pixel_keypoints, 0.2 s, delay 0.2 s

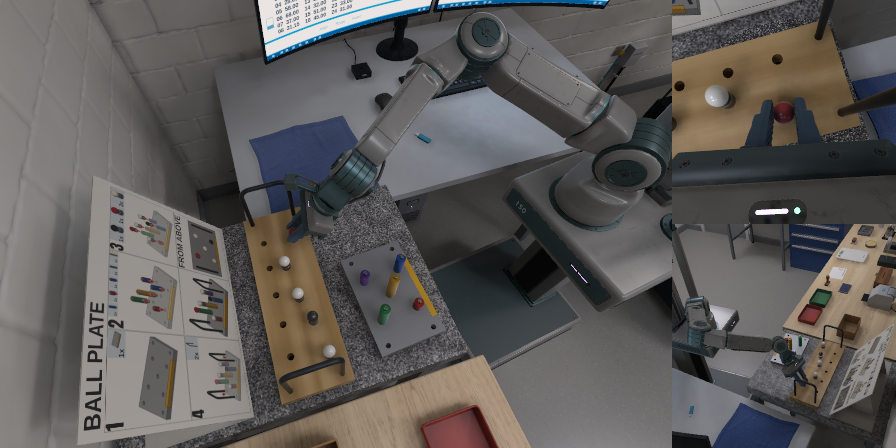R -96 18 803, -58 49 65, -12 -84 53, 22. Camera 1643, -2 -53 -85

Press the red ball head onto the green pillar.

R487464483457513492457502478
